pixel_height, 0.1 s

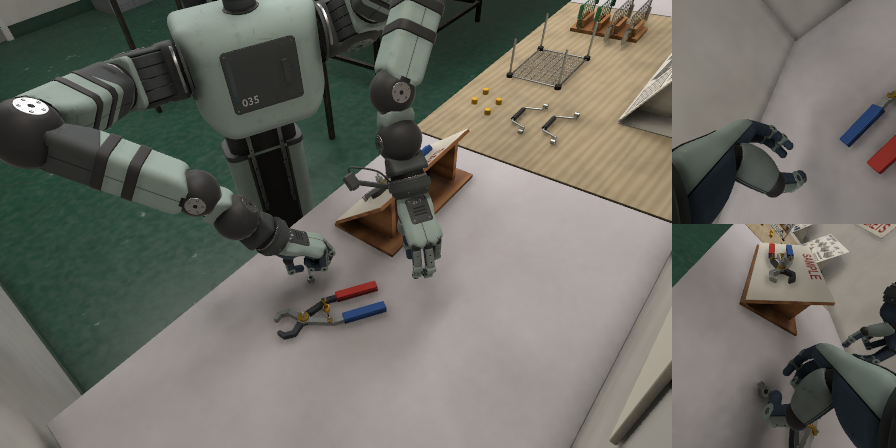R -114 645 553, 0 100 0, 97 0 24, 15, tips 14 20 90, 14 58 91, 5 36 62, -8 34 55. L 69 583 499, 1 100 -2, -27 2 96, 29, tips 13 -19 104, 20 -60 105, 5 -60 105, -8 -34 55. Base. Camera 675, -7 69 72, 99 11 0

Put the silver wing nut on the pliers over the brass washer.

R310271024500499500501t500500500i500500500m500500500r500501501 L414262091500500500501t500500500i500500500m500500500r500499499 B500500500
